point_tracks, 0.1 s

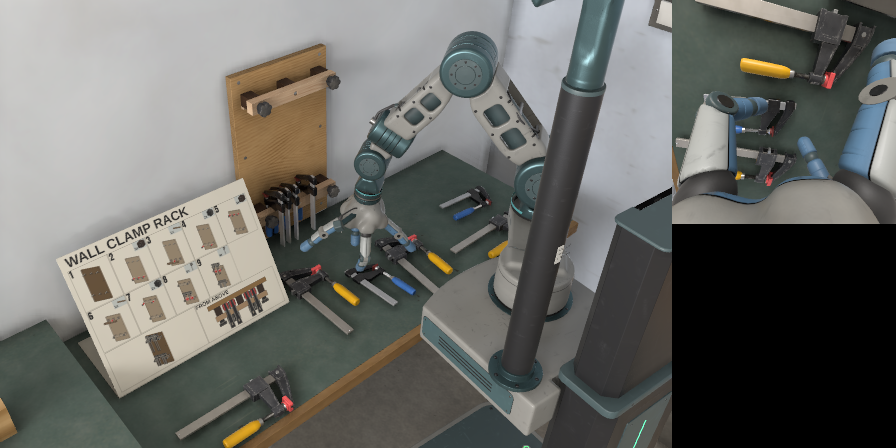R 51 65 1619, -10 77 63, -11 -64 76, 65, tips 0 -42 157, 124 0 138, 0 42 158, -124 0 138. Base. Camera 1119, 0 -79 -61
0: (363.7, 210.5, 1.543)
1: (359.5, 263.5, 1.587)
2: (354.5, 239.0, 1.651)
3: (0.000, -0.042, 0.157)
4: (0.124, 0.000, 0.138)
5: (0.000, 0.042, 0.158)
6: (-0.124, 0.000, 0.138)
base: (0.000, 0.000, 0.000)

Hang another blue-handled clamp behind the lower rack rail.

0: (360.3, 212.9, 1.551)
1: (361.0, 266.2, 1.592)
2: (353.6, 242.8, 1.657)
5: (0.000, 0.043, 0.158)
6: (-0.123, 0.000, 0.139)
